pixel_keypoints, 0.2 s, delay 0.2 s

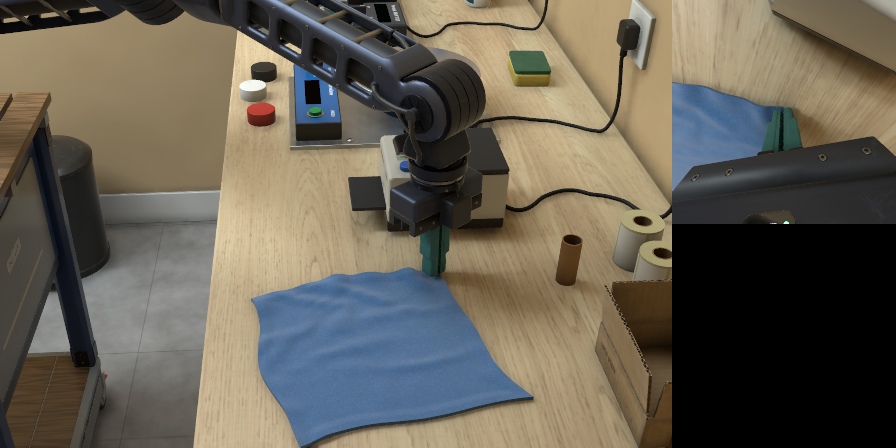R 124 50 1100, 3 85 53, 80 -34 50, 3. Camera 1574, -1 -83 -56

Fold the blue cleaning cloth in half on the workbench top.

R575360452565499454581487457
